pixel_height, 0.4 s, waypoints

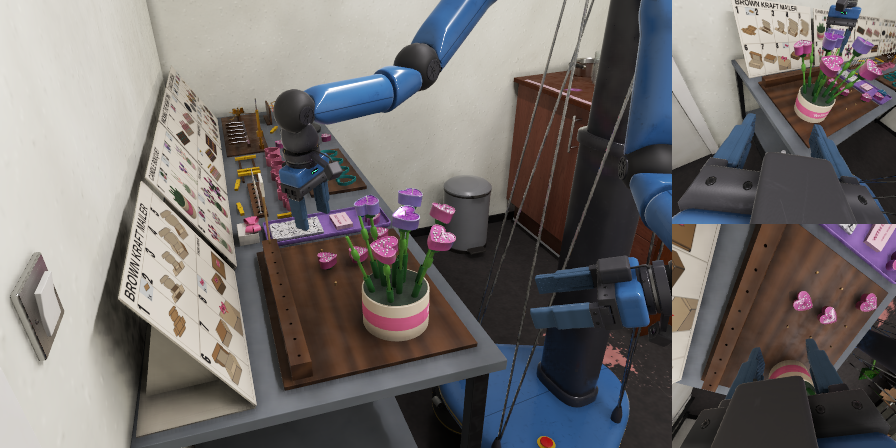R -77 469 905, 5 99 11, 61 -12 78, 57. L 266 455 576, -86 36 37, 40 0 92, 73. Base. Camera 660, -3 48 88, 100 6 0

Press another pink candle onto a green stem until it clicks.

R319227137512547514500 L543299205 B500500500
